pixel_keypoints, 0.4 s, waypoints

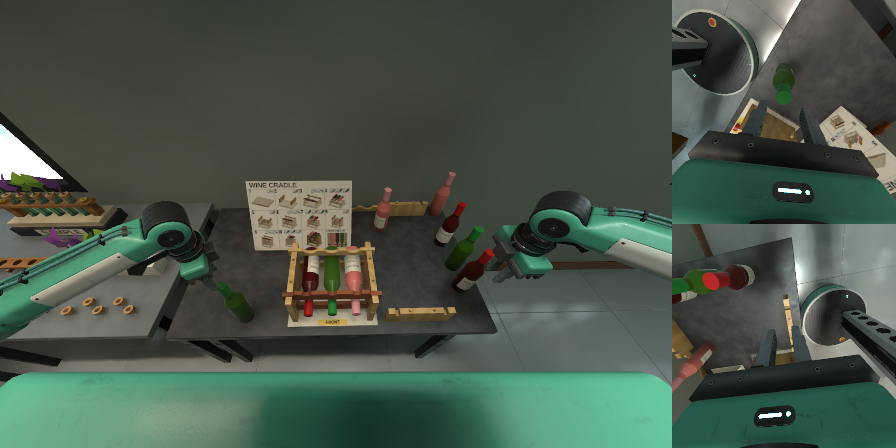R 398 121 558, 0 65 76, 2 76 -65, 23. L -320 138 583, 0 65 76, -45 -68 58, 48. Base. Head 0 49. Camera 826, 0 -65 -76

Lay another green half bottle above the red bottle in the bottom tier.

R687529501 L369563600385580583389611588 B500500500 E501501
